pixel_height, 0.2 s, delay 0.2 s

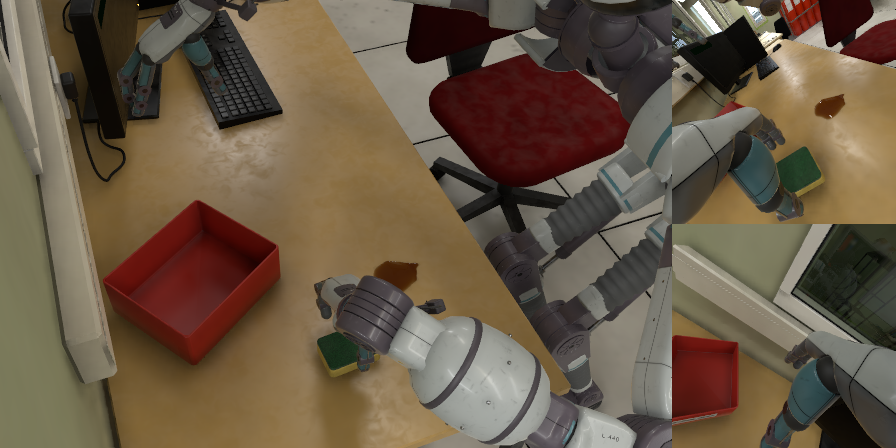R -259 798 1000, 0 100 0, -94 0 -35, 119, tips 21 -14 152, 30 130 154, 6 130 155. L 31 1041 683, 0 100 0, 41 0 -91, 94, tips 21 -1 153, 30 -115 155, 6 -116 155. Camera 1105, 1 75 66, 100 -1 0

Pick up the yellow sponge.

R177094306 L348345033500500500489t500490501i500505501m500503500
